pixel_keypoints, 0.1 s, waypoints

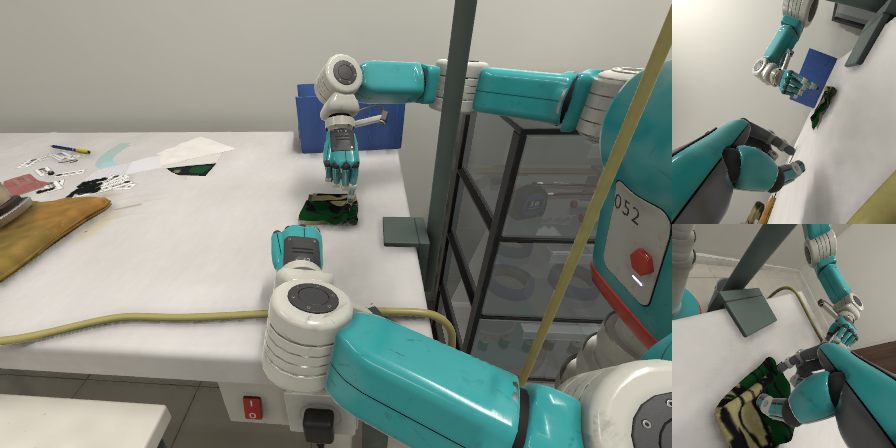R 20 -51 537, 2 83 56, 6 56 -83, 17, tips 10 12 82, 10 50 83, 4 29 49, -7 27 44, -14 26 39. L -41 40 408, -23 26 94, -4 96 -28, 3, tips 10 -22 82, 10 -40 83, 4 -29 49, -6 -27 44, -14 -26 39. Camera 1058, -3 -85 -52

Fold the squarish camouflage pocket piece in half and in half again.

R513339507512447503515462511t500500500i500500500m500500499r500500499l500500499 L483514499463567498465532501t500500500i500500500m500500500l501500500
